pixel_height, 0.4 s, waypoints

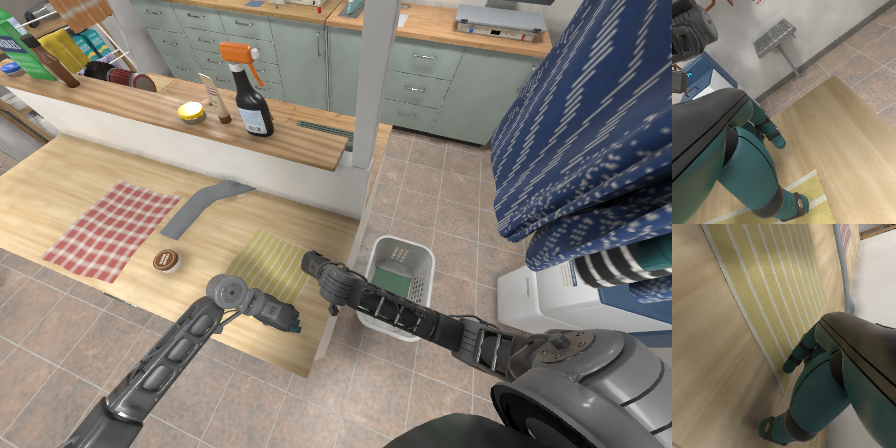R -48 706 258, 25 82 51, -94 8 33, 36, tips 15 11 125, 15 81 125, 6 44 74, -10 40 66. L -141 704 70, 7 100 -2, -94 8 32, 37, tips 15 -11 124, 15 -82 126, 6 -44 74, -10 -40 66. Base. Camera 723, 0 87 50, 100 0 0

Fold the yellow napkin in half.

R321262013500499500501t500499500i501501500m500500500r500500500 L286323013500499500501t500500500i500500500m500500500r500499499 B500500500
